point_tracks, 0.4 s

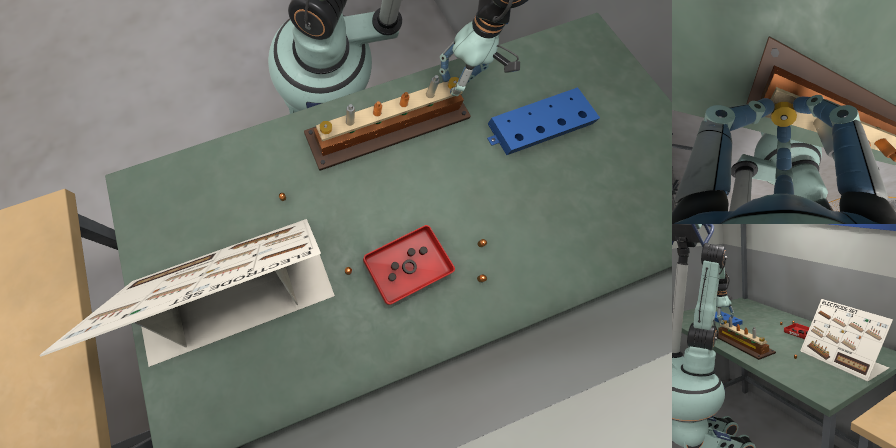R 287 -342 806, -7 33 94, -96 24 -16, 28, tips 0 -22 146, 20 10 146, -20 11 147. Base. Camera 760, -2 -30 -95
0: (478.0, 39.0, 0.693)
1: (463.3, 79.5, 0.809)
2: (445.3, 83.0, 0.802)
3: (0.000, -0.022, 0.146)
4: (0.020, 0.010, 0.146)
5: (-0.020, 0.011, 0.147)
base: (0.000, 0.000, 0.000)

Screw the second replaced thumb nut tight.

0: (478.4, 38.8, 0.692)
1: (463.8, 79.0, 0.809)
2: (444.6, 83.1, 0.800)
3: (0.000, -0.023, 0.145)
4: (0.020, 0.011, 0.146)
5: (-0.022, 0.013, 0.147)
